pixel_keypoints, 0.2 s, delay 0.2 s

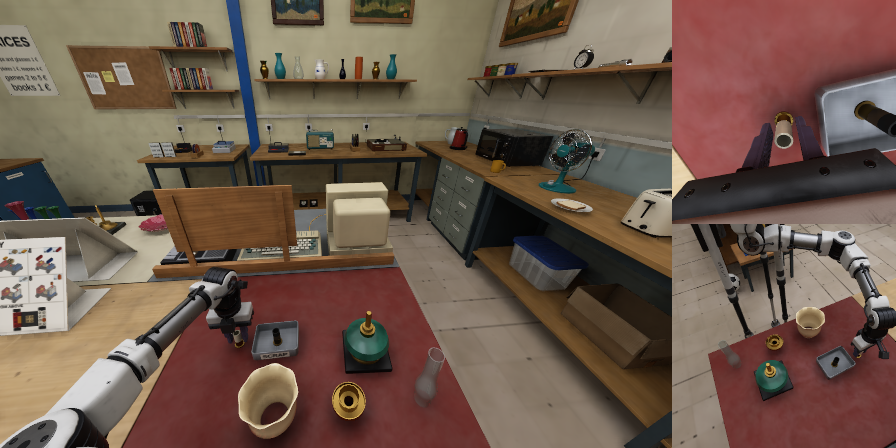R -294 340 722, 0 87 49, 99 -6 10, 33. Base. Camera 1500, 0 -87 -49

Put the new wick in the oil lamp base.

R393625500394668500409666499
